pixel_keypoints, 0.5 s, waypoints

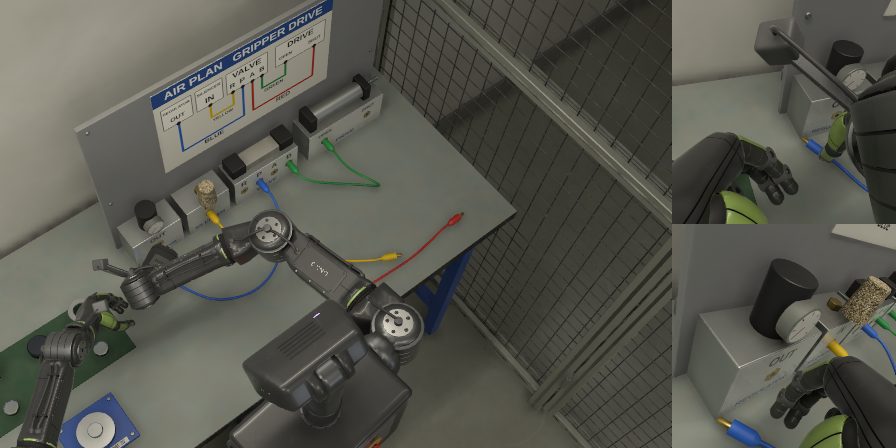R -412 106 1955, -23 34 91, 38 -83 40, 30, tips 15 24 124, 24 70 125, 6 69 125, -10 41 66, -21 39 60. L -451 195 1838, 56 18 80, 54 65 -53, 30, tips 15 -24 124, 24 -69 125, 6 -69 125, -10 -40 66, -21 -39 60. Base. Camera 1856, 6 -48 -88

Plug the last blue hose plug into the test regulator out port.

R320548528313587526324556527t500500500i500501500m500500500r500500500l500500500 L245626500294647500285622500t500501500m500499500r500500500l501500499 B500500500
